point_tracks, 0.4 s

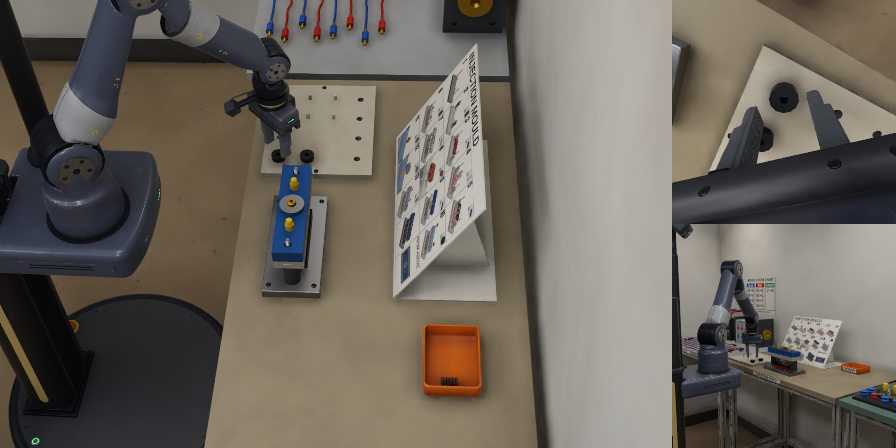R -121 -164 2052, 3 65 76, -65 -56 51, 44. Base. Camera 1523, -4 -64 -77
0: (271.5, 100.3, 1.961)
1: (286.0, 151.5, 2.036)
2: (266.7, 135.3, 2.069)
base: (0.000, 0.000, 0.000)

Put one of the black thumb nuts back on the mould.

0: (271.2, 104.6, 1.968)
1: (286.2, 155.1, 2.045)
2: (266.5, 139.1, 2.076)
